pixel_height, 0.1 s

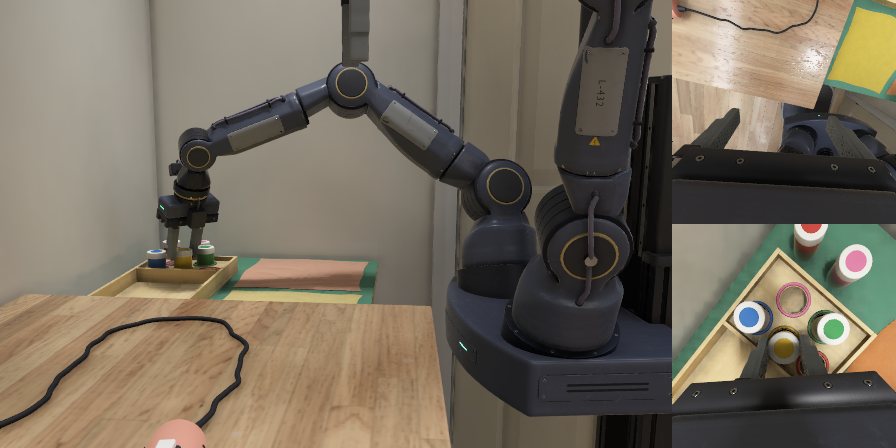R -309 300 1364, -21 94 26, 78 0 63, 37. L 21 -55 827, 0 100 0, -5 0 100, 110. Base. Camera 362, 0 17 98, 100 0 0

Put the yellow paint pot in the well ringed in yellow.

R182253056501499500515 L353053416 B500500500
